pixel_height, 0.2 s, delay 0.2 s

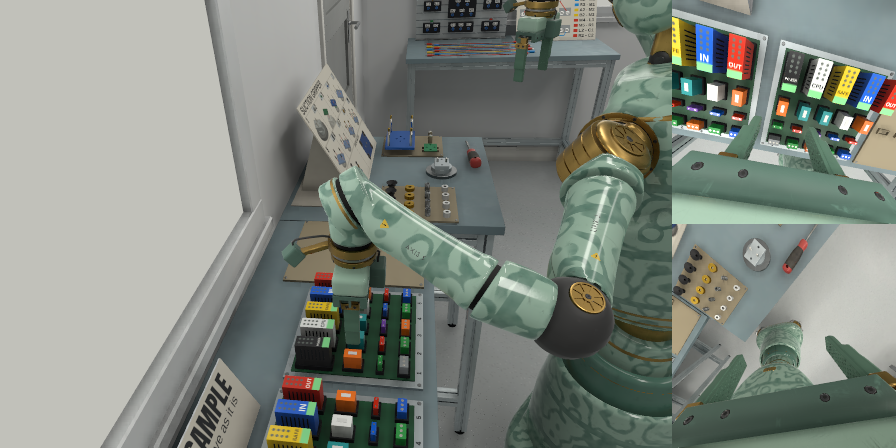R 440 317 1145, 0 100 0, 71 0 71, 110. L 1 516 547, -1 100 1, 14 -1 99, 61. Base. Camera 621, -3 53 85, 100 6 0

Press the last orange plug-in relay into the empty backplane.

R530069304500500500500 L388271164499500499548 B500500500
